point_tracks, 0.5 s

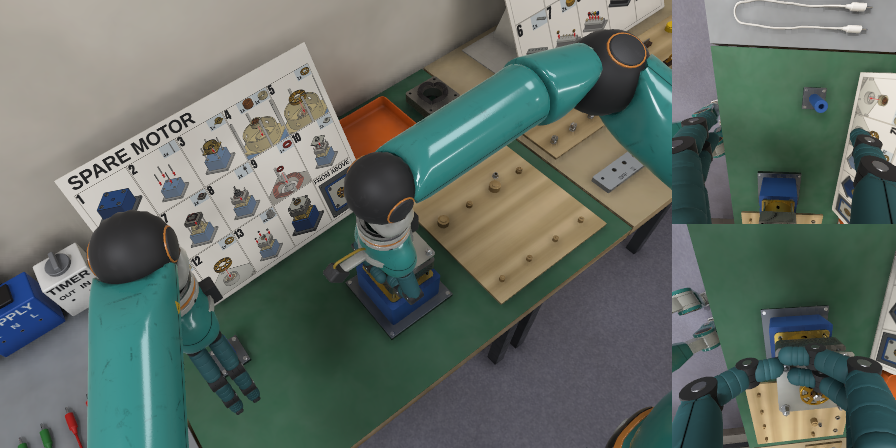R 74 74 731, 13 47 87, -58 -68 45, 0, tips 0 -9 129, 12 4 129, -12 10 132. L -149 155 652, 11 56 82, -56 -65 52, 126, tips 0 76 146, 12 -74 147, -12 -74 147. Base. Camera 778, -11 -56 -82
0: (384.3, 238.2, 0.626)
1: (392.9, 281.9, 0.727)
2: (383.9, 271.4, 0.736)
3: (0.000, -0.009, 0.129)
4: (0.012, 0.004, 0.129)
5: (-0.012, 0.010, 0.132)
10: (179.7, 306.7, 0.553)
11: (189.3, 305.5, 0.689)
12: (242.0, 396.7, 0.614)
13: (0.000, 0.076, 0.146)
14: (0.012, -0.074, 0.147)
15: (-0.012, -0.074, 0.147)
base: (0.000, 0.000, 0.000)

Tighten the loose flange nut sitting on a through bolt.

0: (388.9, 240.2, 0.624)
1: (402.1, 276.8, 0.729)
2: (382.9, 279.7, 0.730)
3: (0.000, -0.013, 0.129)
4: (0.012, 0.009, 0.129)
5: (-0.012, 0.013, 0.132)
10: (179.8, 307.0, 0.553)
11: (189.4, 305.8, 0.690)
12: (242.0, 396.8, 0.614)
